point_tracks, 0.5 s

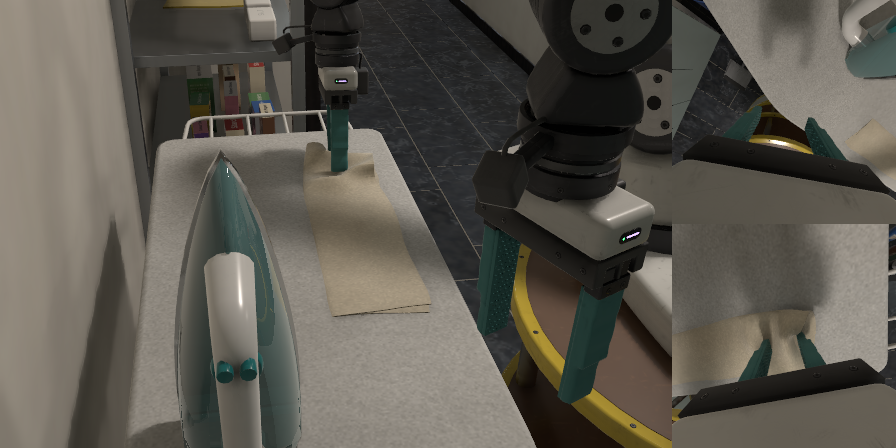R 2 -101 1158, 1 93 38, -10 -37 92, 44. L 147 92 564, -1 85 52, -53 -45 72, 76. Camera 1411, 1 -86 -52
0: (336.1, 79.0, 1.112)
1: (338.7, 163.3, 1.128)
2: (334.4, 151.1, 1.187)
10: (558.0, 208.0, 0.501)
11: (488.7, 312.5, 0.599)
12: (580.7, 385.2, 0.529)

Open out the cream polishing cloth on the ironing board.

0: (335.2, 77.1, 1.126)
1: (338.0, 160.6, 1.142)
2: (334.0, 148.0, 1.202)
10: (557.5, 207.8, 0.502)
11: (488.4, 312.4, 0.599)
12: (580.3, 385.0, 0.529)
